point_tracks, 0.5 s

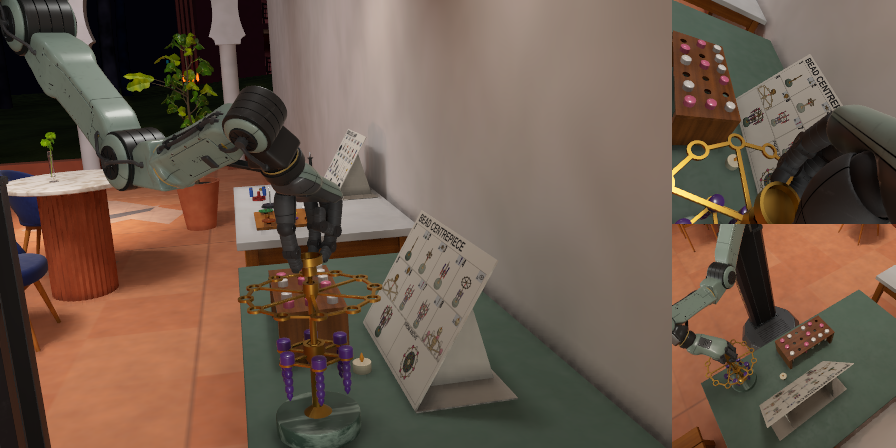R -45 50 1029, 6 96 26, 53 -25 81, 38, tips 21 27 149, 30 84 150, 7 83 149, -13 52 67. Camera 594, -5 -97 -23
0: (301.2, 180.5, 0.998)
1: (296.5, 259.9, 1.006)
2: (317.1, 249.3, 1.053)
3: (0.021, 0.027, 0.149)
4: (0.030, 0.084, 0.150)
5: (0.007, 0.083, 0.149)
6: (-0.013, 0.052, 0.067)

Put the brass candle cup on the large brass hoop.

0: (303.6, 181.3, 0.998)
1: (299.4, 258.9, 1.014)
2: (314.7, 251.0, 1.049)
3: (0.022, 0.039, 0.147)
4: (0.029, 0.078, 0.149)
5: (0.007, 0.077, 0.147)
